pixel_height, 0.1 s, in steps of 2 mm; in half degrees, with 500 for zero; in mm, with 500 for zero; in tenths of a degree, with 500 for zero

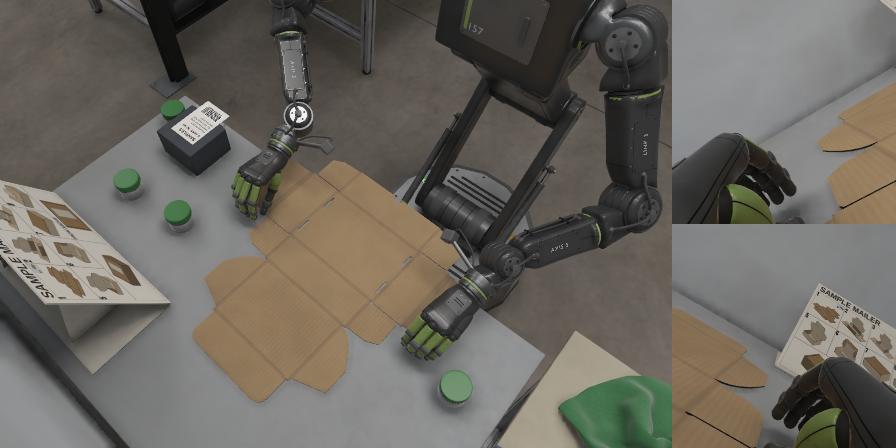R -194 996 653, -24 81 -54, -54 -57 -62, 20, tips 15 28 125, 21 63 125, 4 63 125, -12 64 122, -28 66 109. L 122 997 360, -50 81 -31, 54 57 62, 18, tips 15 -29 125, 21 -63 125, 4 -63 125, -13 -63 122, -27 -65 109. Base. Camera 1801, -2 85 53, 100 2 0

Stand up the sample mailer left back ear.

R265201416501494501522t499485501i500506500m500506500r500506500l500506500 L408339410500507494508t499506501i500498500m500498500r500498500l500498500 B500500500
